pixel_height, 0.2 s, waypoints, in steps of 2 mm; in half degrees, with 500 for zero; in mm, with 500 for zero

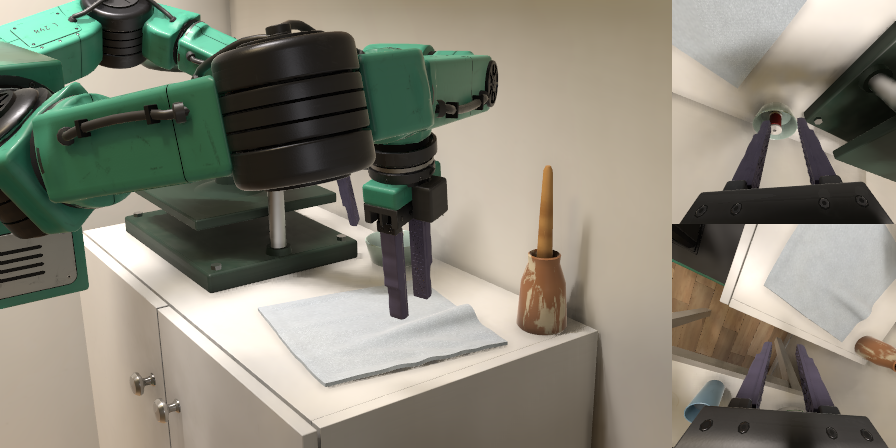R 65 353 852, 6 99 14, 60 -15 79, 34. L 36 388 1238, 17 93 34, -93 4 35, 37. Camera 1272, -1 31 95, 100 3 0

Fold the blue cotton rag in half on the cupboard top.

R393303453503512508500 L349227439491482502500
